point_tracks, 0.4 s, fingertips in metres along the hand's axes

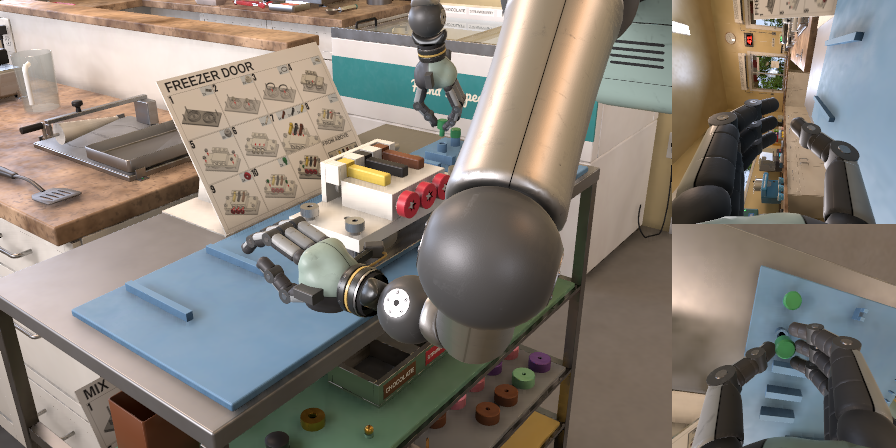R 236 -232 1639, 21 82 53, 92 2 -40, 20, tips 0 -18 144, 23 14 145, 0 19 147, -23 14 145. L -91 39 967, -76 -24 61, 4 91 42, 14, tips 0 17 145, 23 -15 147, 0 -15 147, -23 -15 147. Base. Camera 566, -4 -91 -42
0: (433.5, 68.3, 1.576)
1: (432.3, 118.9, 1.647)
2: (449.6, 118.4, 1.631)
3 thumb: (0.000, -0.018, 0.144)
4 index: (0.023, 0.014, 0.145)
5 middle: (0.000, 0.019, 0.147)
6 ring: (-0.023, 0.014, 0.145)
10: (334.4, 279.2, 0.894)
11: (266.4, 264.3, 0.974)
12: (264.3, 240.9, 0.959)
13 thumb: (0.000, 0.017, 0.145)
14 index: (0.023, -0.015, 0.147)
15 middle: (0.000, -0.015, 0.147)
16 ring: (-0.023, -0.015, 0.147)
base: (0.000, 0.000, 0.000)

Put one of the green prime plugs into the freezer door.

0: (435.0, 57.6, 1.507)
1: (432.6, 111.9, 1.573)
2: (444.3, 110.3, 1.572)
3 thumb: (0.000, -0.013, 0.142)
4 index: (0.023, 0.015, 0.145)
5 middle: (0.000, 0.012, 0.145)
10: (334.7, 279.1, 0.893)
11: (266.7, 264.2, 0.974)
12: (264.6, 240.8, 0.959)
